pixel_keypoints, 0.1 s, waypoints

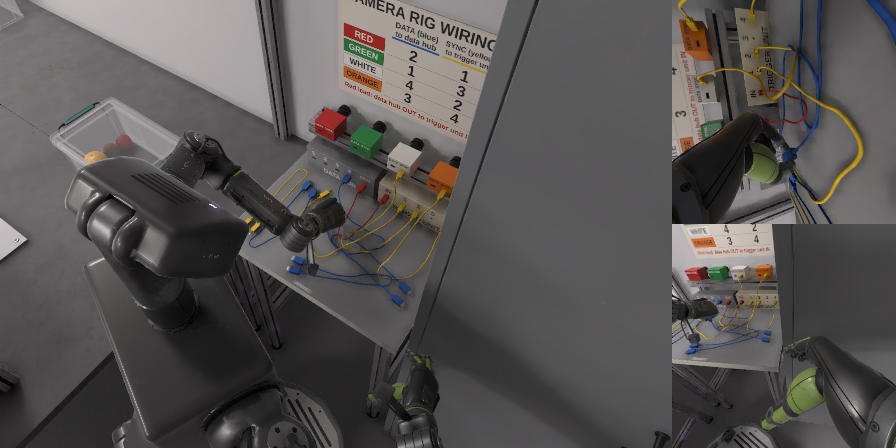R 111 300 953, -43 10 90, 71 -57 41, 96, tips 15 -12 123, 21 106 124, 4 106 125, -13 107 122, -28 104 102. L -30 -25 1313, -23 -19 96, -95 26 -17, 5, tips 15 -32 124, 15 -62 126, 7 -43 74, -10 -40 66, -22 -39 60. Base. Camera 1085, -1 -58 -81

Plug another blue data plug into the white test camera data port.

R590742499535755500574694500 L498495495485485496491482495t502478492i504522491m500500497r500500497l501500497 B500501500
